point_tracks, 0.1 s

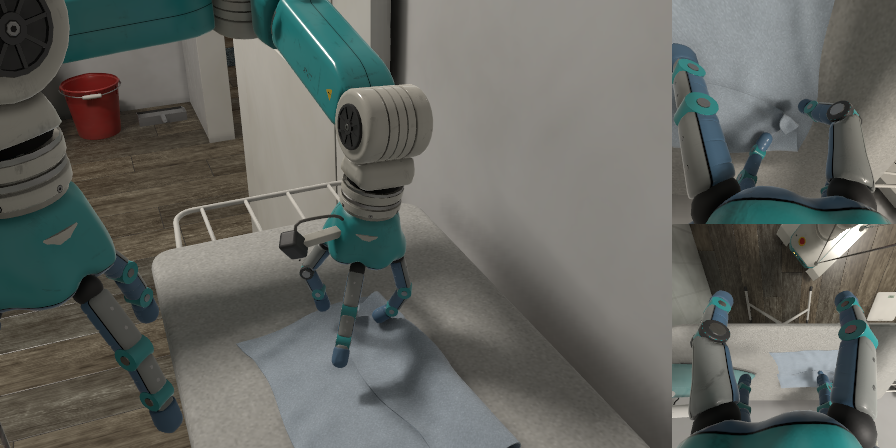R -161 92 414, 2 86 51, 43 -47 77, 126, tips 0 -73 123, 72 0 123, 0 72 123, -72 0 123. L 17 88 735, -12 84 53, -98 -18 7, 45, tips 0 30 123, 96 0 109, 0 -29 123, -95 0 109. Camera 1358, -2 -86 -51
0: (15.2, 201.3, 0.352)
1: (-34.7, 465.6, 0.358)
2: (144.9, 306.7, 0.470)
3: (0.000, -0.073, 0.123)
4: (0.072, 0.000, 0.123)
5: (0.000, 0.072, 0.123)
6: (-0.072, 0.000, 0.123)
10: (367.4, 210.2, 0.671)
11: (321.2, 299.7, 0.737)
12: (381.3, 311.4, 0.733)
13: (0.000, 0.030, 0.123)
14: (0.096, 0.000, 0.109)
15: (0.000, -0.029, 0.123)
16: (-0.095, 0.000, 0.109)

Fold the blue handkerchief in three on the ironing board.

0: (14.0, 200.5, 0.353)
1: (-35.6, 464.6, 0.358)
2: (144.0, 306.0, 0.471)
10: (340.6, 210.7, 0.677)
11: (296.7, 299.2, 0.743)
12: (356.1, 311.1, 0.739)
15: (0.000, -0.030, 0.123)
16: (-0.096, 0.000, 0.109)
